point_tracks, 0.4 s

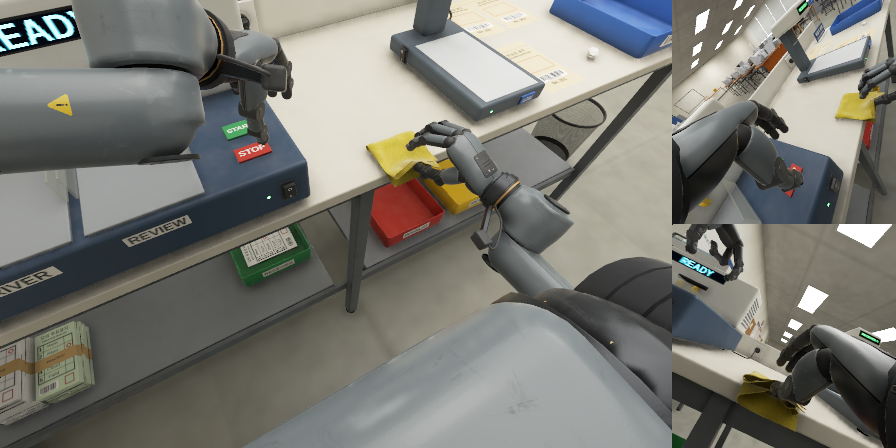R 150 -123 603, -61 -18 77, -26 -87 -41, 26, tips 17 26 124, 25 67 125, 6 68 125, -15 70 121. L -88 -152 444, 4 41 91, -21 89 -39, 64, tips 17 -7 123, 27 -87 125, 6 -87 125, -13 -40 67. Head -28 56. Camera 1273, 0 -56 -83
0: (480.3, 157.2, 0.510)
1: (419.6, 167.1, 0.612)
2: (415.7, 143.1, 0.593)
3: (0.017, 0.026, 0.124)
4: (0.025, 0.067, 0.125)
5: (0.006, 0.068, 0.125)
6: (-0.015, 0.070, 0.121)
10: (242.5, 23.5, 0.335)
11: (259.8, 134.1, 0.428)
12: (278.0, 86.6, 0.461)
13: (0.017, -0.007, 0.123)
14: (0.027, -0.087, 0.125)
15: (0.006, -0.087, 0.125)
16: (-0.013, -0.040, 0.067)
head: (-0.489, 0.976)

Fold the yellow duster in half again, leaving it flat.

0: (480.9, 158.5, 0.511)
1: (419.6, 164.1, 0.610)
2: (417.0, 148.5, 0.597)
3: (0.017, 0.034, 0.124)
4: (0.024, 0.058, 0.125)
5: (0.006, 0.060, 0.125)
6: (-0.014, 0.063, 0.121)
10: (242.7, 23.6, 0.335)
11: (260.0, 134.2, 0.428)
12: (278.1, 86.6, 0.461)
13: (0.017, -0.006, 0.124)
14: (0.028, -0.087, 0.125)
16: (-0.013, -0.041, 0.066)
head: (-0.487, 0.975)
